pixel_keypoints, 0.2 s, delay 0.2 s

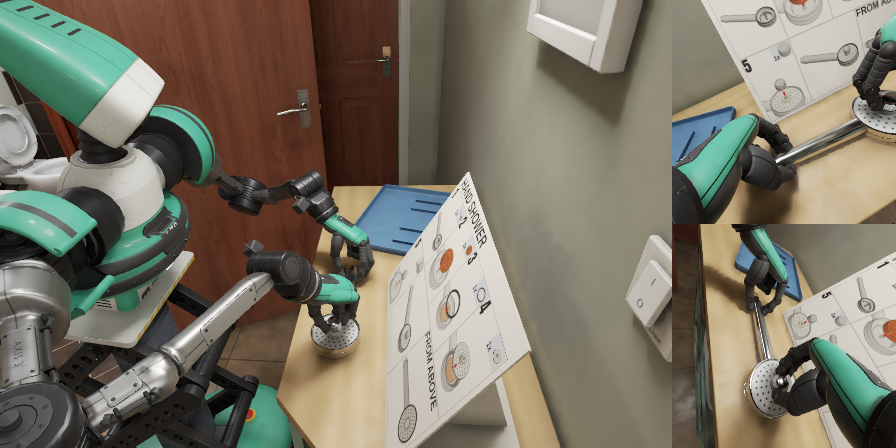R -6 182 773, 8 85 52, 76 -39 52, 20, tips 15 30 124, 24 63 125, 6 65 125, -10 42 57, -22 42 51. L 32 114 931, 0 98 22, -97 -5 22, 19, tips 15 -30 125, 24 -64 126, 6 -64 125, -10 -41 59, -21 -40 54. Base. Camera 611, -8 -84 -53

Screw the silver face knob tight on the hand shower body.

R490569499490644513503643486t502521493i498491497m499488496r499501499l500500500 L514496501508573499519575503t501483495i499510497m500506497r499498496l500499498 B500500500
